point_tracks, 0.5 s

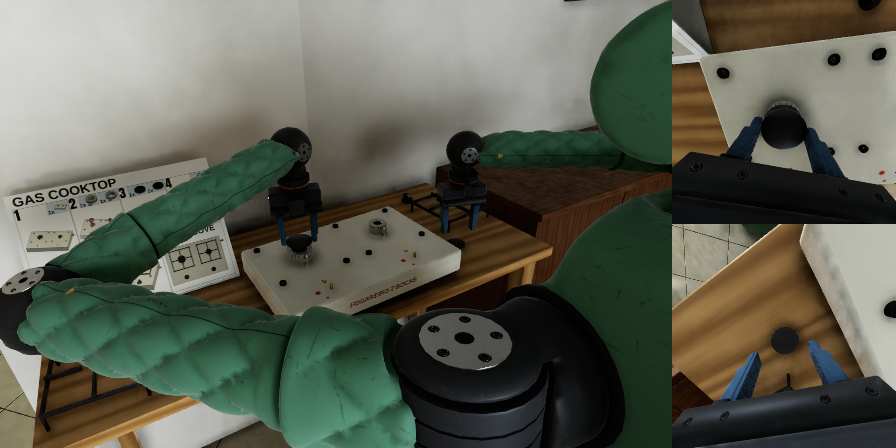R 316 8 1122, 5 88 47, -98 13 -13, 66. L -84 30 982, 5 88 47, 98 -12 13, 59. Camera 1408, -5 -88 -47
0: (461.2, 183.2, 1.065)
1: (472.7, 224.0, 1.127)
2: (441.3, 228.1, 1.116)
10: (293.0, 187.7, 0.925)
11: (315.0, 234.1, 0.987)
12: (280.5, 238.5, 0.977)

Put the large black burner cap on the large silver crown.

0: (461.0, 183.2, 1.065)
1: (472.6, 223.9, 1.128)
2: (441.2, 228.1, 1.116)
10: (292.7, 189.5, 0.928)
11: (312.6, 236.0, 0.989)
12: (282.4, 239.9, 0.980)
